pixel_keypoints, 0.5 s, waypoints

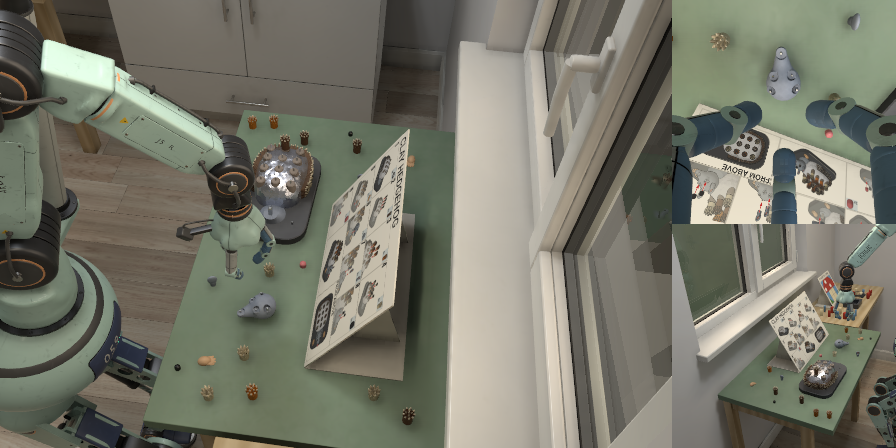R -171 68 1250, -2 63 78, 21 -76 61, 36, tips 0 -26 147, 23 13 147, -22 13 146. Base. Camera 1210, 2 -63 -78

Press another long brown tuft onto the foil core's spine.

R397536467399618467409576471t500499500i500501500m499501500 B500500500
